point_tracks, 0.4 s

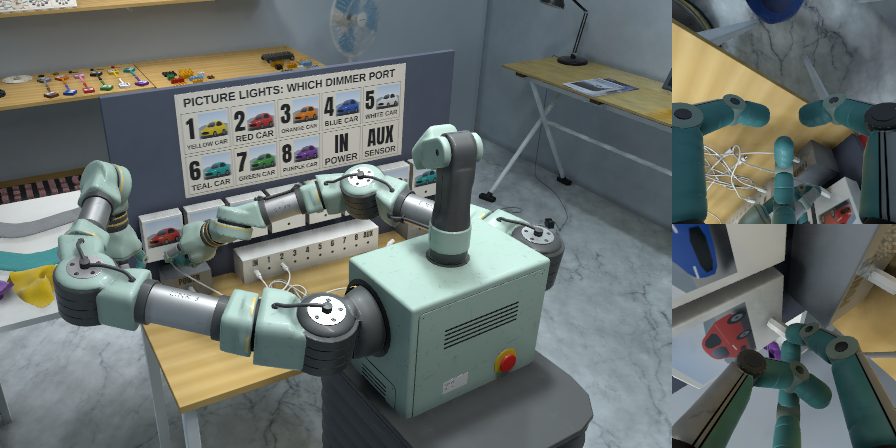R -377 72 1556, -70 32 64, -3 88 -47, 16, tips 0 28 101, 10 4 148, -3 9 147. L -428 135 1354, -1 88 47, -100 0 -2, 28, tips 0 22 132, 19 -11 132, -19 -11 133. Base. Camera 924, 0 -88 -47
0: (201.9, 238.6, 1.479)
1: (173.4, 247.1, 1.565)
2: (171.2, 261.3, 1.548)
3: (0.000, 0.028, 0.101)
4: (0.010, 0.004, 0.148)
5: (-0.003, 0.009, 0.147)
10: (114.3, 238.1, 1.298)
11: (111.2, 290.0, 1.354)
12: (135.1, 289.9, 1.355)
13: (0.000, 0.022, 0.132)
14: (0.019, -0.011, 0.132)
15: (-0.019, -0.011, 0.133)
base: (0.000, 0.000, 0.000)

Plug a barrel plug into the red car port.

0: (201.3, 238.3, 1.478)
1: (172.8, 247.7, 1.563)
2: (170.8, 260.3, 1.548)
4: (0.006, 0.003, 0.146)
5: (0.003, 0.008, 0.143)
10: (114.2, 238.2, 1.299)
11: (111.1, 290.1, 1.354)
12: (135.0, 290.0, 1.355)
13: (0.000, 0.022, 0.133)
15: (-0.019, -0.011, 0.132)
